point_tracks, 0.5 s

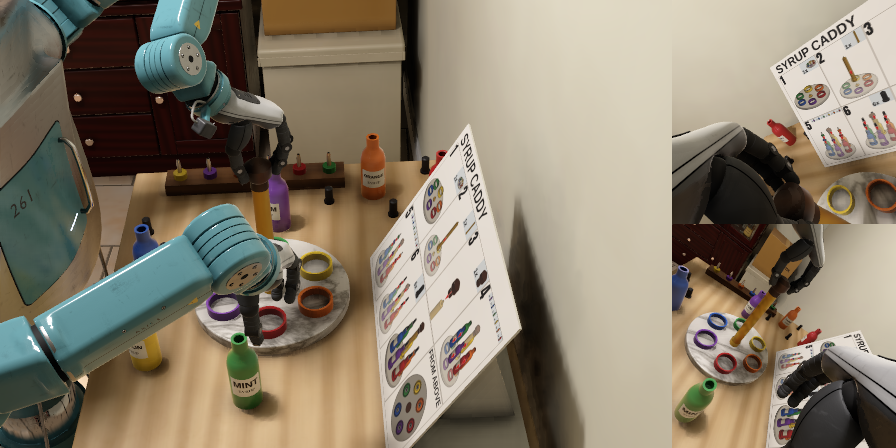R -80 107 1095, 4 77 64, 33 -61 72, 59, tips 15 10 124, 21 84 125, 4 84 125. L -104 -81 1303, 4 77 64, -85 36 -39, 33, tips 16 -15 124, 24 -62 125, 6 -64 125. Base. Camera 1026, -4 -77 -64
0: (259.5, 236.6, 1.018)
1: (255.3, 335.4, 1.066)
2: (280.9, 290.2, 1.123)
3: (0.015, 0.010, 0.124)
4: (0.021, 0.084, 0.125)
5: (0.004, 0.084, 0.125)
10: (254.2, 94.0, 1.227)
11: (245.7, 172.5, 1.293)
12: (278.2, 160.1, 1.313)
13: (0.016, -0.015, 0.124)
14: (0.024, -0.062, 0.125)
15: (0.006, -0.064, 0.125)
base: (0.000, 0.000, 0.000)

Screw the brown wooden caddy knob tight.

0: (259.8, 236.5, 1.018)
1: (255.5, 335.5, 1.066)
2: (281.2, 290.1, 1.123)
10: (254.6, 93.4, 1.228)
11: (249.0, 167.5, 1.302)
12: (275.5, 163.9, 1.306)
13: (0.015, -0.032, 0.122)
14: (0.023, -0.055, 0.123)
15: (0.006, -0.058, 0.123)
